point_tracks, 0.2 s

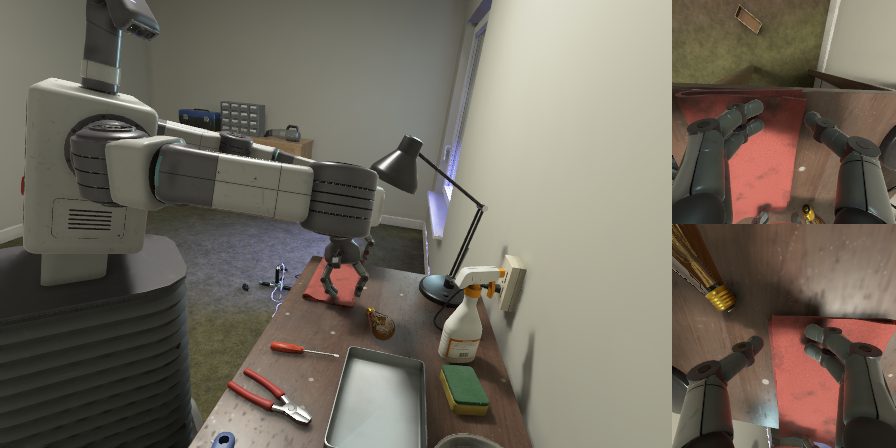R 26 181 958, 8 95 31, -98 2 19, 45, tips 0 -32 145, 12 31 146, -12 31 146. L 63 102 1178, 7 95 31, 98 -1 -19, 45, tips 0 31 146, 12 -31 147, -12 -31 147. Camera 1297, 9 -93 -35
0: (341.3, 249.1, 0.920)
1: (356.6, 290.6, 0.952)
2: (332.6, 290.2, 0.964)
3: (0.000, -0.032, 0.145)
4: (0.012, 0.031, 0.146)
5: (-0.012, 0.031, 0.146)
10: (352.1, 219.5, 1.141)
11: (364.1, 254.1, 1.172)
12: (344.5, 254.0, 1.184)
13: (0.000, 0.031, 0.146)
14: (0.012, -0.031, 0.147)
15: (-0.012, -0.031, 0.147)

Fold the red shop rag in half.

0: (340.0, 245.6, 0.915)
1: (355.5, 287.4, 0.947)
2: (331.2, 287.1, 0.959)
3: (0.000, -0.031, 0.145)
10: (351.1, 216.7, 1.137)
11: (363.2, 251.4, 1.169)
12: (343.7, 251.3, 1.182)
14: (0.012, -0.030, 0.147)
